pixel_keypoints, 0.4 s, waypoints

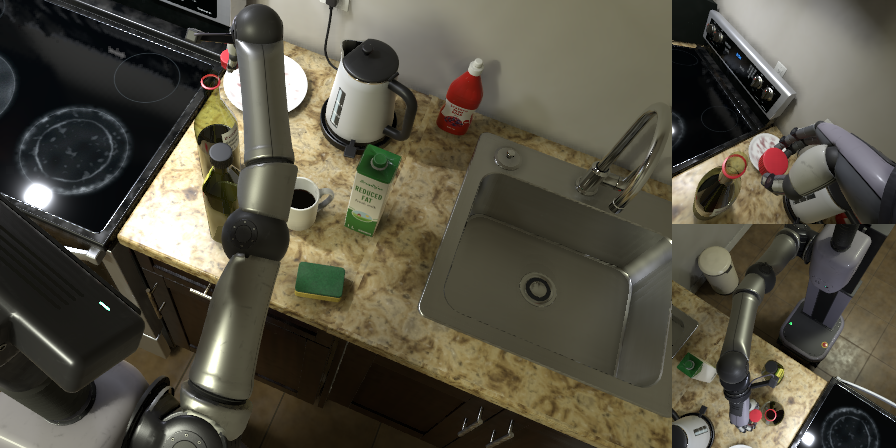R -176 -285 1068, -36 43 83, 7 -87 48, 28, tips 13 18 104, 20 59 105, 5 58 105, -9 36 47. Camera 2091, 9 -47 -88

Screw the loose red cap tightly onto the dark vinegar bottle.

R402178504386266506386245499t501510498i499494499m500497499r500500500
